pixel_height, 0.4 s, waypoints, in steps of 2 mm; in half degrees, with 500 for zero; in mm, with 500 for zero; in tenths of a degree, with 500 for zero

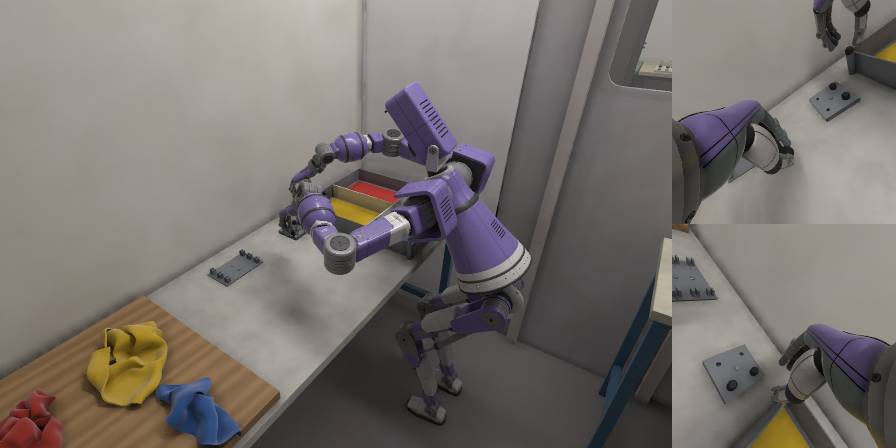R -163 823 1566, 1 100 -1, -99 1 17, 35, tips 15 22 125, 21 72 126, 4 72 126, -13 73 122. L -177 832 1312, 1 100 0, 79 -1 -61, 12, tips 15 -34 124, 21 -61 126, 4 -60 126, -13 -54 122. Base. Camera 1760, -1 52 85, 100 2 0

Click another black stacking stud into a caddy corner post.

R295206447500500501499t500500500i500500500m500500500r500500500 L294232465500500500489t501482494i499513495m500508496r500500500 B500500500
